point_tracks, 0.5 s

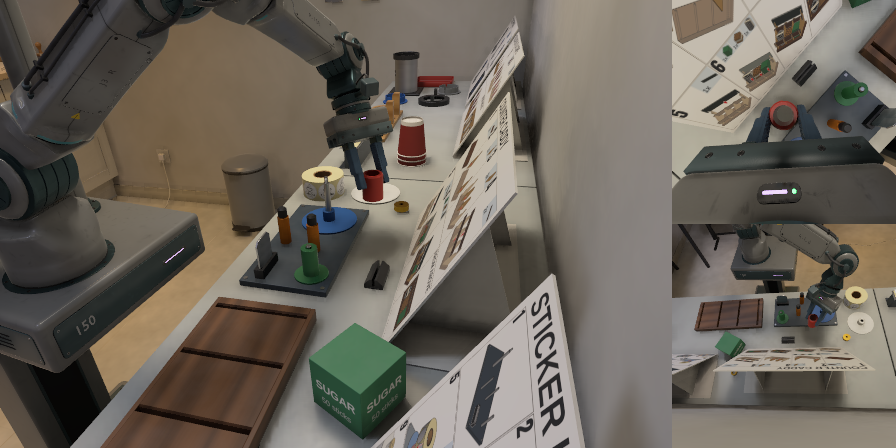R 65 -79 835, 27 96 7, -88 27 -40, 37. Camera 1235, -6 -87 -48
0: (353.4, 113.6, 0.827)
1: (384.4, 175.2, 0.846)
2: (357.6, 182.6, 0.824)

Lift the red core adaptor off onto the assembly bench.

0: (361.0, 165.6, 0.864)
1: (388.2, 224.3, 0.881)
2: (366.8, 231.2, 0.863)
